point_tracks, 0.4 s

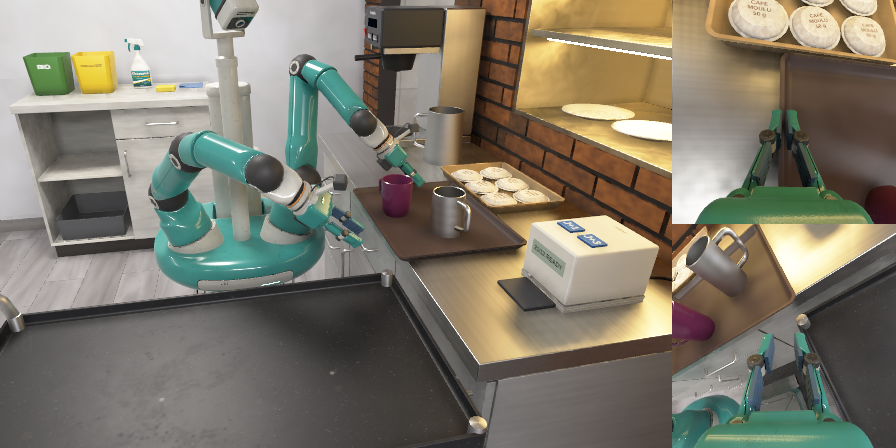R 40 21 1044, 75 50 42, -11 73 -67, 26. L 235 -126 1431, 69 64 34, 19 29 -94, 4. Camera 535, 0 -90 -43
0: (309.6, 203.1, 0.993)
1: (355.0, 224.8, 1.059)
2: (353.0, 241.0, 1.028)
10: (389.6, 150.6, 1.390)
11: (418.3, 180.2, 1.420)
12: (415.3, 178.4, 1.443)

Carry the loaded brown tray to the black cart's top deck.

0: (309.5, 203.2, 0.993)
1: (354.8, 224.8, 1.059)
2: (352.9, 241.1, 1.028)
10: (389.3, 150.2, 1.391)
11: (417.8, 180.9, 1.414)
12: (416.2, 179.3, 1.433)
